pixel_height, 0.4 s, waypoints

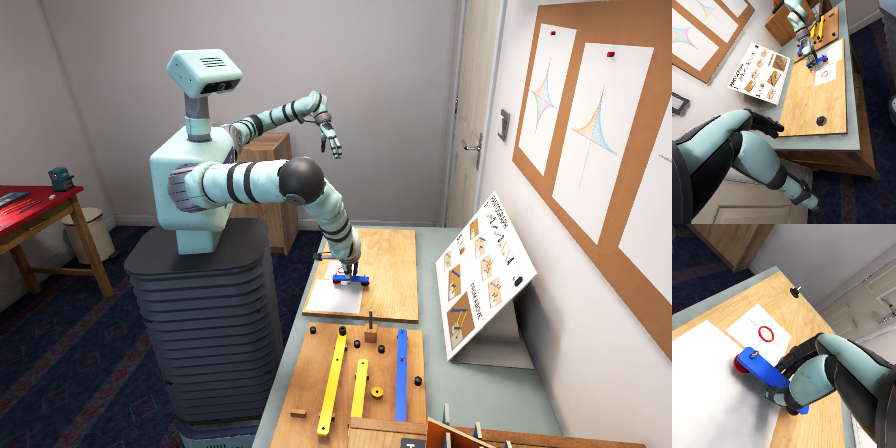R 11 684 960, 1 100 0, 26 0 96, 18, tips 12 23 104, 18 53 106, 3 54 105. L -45 461 1476, 0 100 0, -57 0 82, 81, tips 13 10 103, 18 -89 104, 3 -90 105. Base. Camera 734, -2 46 89, 100 5 0

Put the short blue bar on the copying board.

R349273052500525500486t501509498i499493498m500499500 L329152273500499500500 B500499500
